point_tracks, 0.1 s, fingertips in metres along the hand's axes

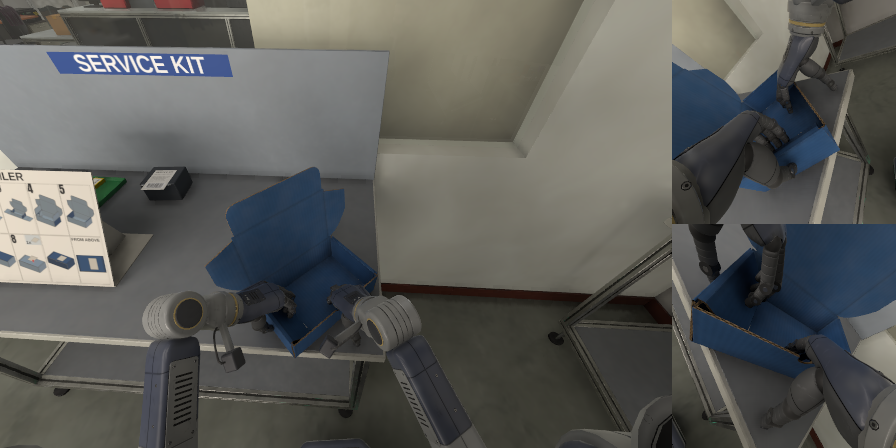R 18 228 638, -1 68 73, -49 -64 59, 96, tips 15 -12 123, 21 105 124, 4 106 125, -13 107 122, -28 103 103. L -128 214 596, 9 64 76, -74 56 -38, 33, tips 15 -25 124, 21 -72 125, 4 -73 126, -12 -70 122, -28 -70 109. Base. Camera 1475, 0 -71 -70
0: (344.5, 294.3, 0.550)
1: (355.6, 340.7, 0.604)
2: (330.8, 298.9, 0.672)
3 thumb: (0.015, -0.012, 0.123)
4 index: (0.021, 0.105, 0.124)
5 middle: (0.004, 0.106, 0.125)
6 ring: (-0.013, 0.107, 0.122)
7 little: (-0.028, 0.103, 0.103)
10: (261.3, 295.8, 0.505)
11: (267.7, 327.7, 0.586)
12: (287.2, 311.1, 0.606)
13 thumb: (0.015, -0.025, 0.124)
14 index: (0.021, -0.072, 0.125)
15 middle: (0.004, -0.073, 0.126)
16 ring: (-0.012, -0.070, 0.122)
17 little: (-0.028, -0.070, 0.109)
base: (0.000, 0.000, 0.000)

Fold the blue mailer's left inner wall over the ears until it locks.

0: (343.7, 295.3, 0.559)
1: (355.7, 342.8, 0.608)
2: (331.1, 302.2, 0.680)
5 middle: (0.005, 0.105, 0.127)
7 little: (-0.028, 0.104, 0.102)
10: (261.5, 295.5, 0.506)
11: (270.9, 324.9, 0.590)
12: (284.4, 313.4, 0.605)
13 thumb: (0.016, -0.037, 0.122)
14 index: (0.021, -0.069, 0.125)
15 middle: (0.004, -0.071, 0.125)
16 ring: (-0.013, -0.070, 0.122)
